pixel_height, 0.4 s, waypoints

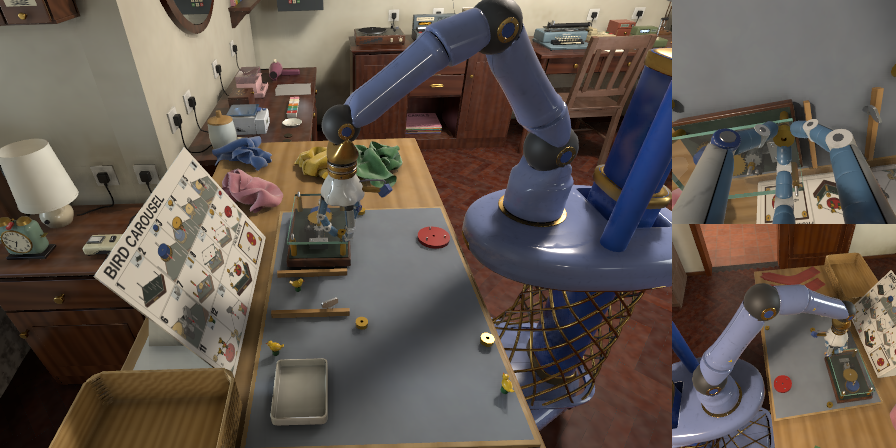R 2 547 730, 0 100 0, -65 0 -76, 19, tips 0 -16 146, 15 8 146, -16 9 146. Base. Camera 648, -2 58 81, 100 3 0

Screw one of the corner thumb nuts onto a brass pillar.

R342231101500598500486t500510495i486492493m514491492 B500500500
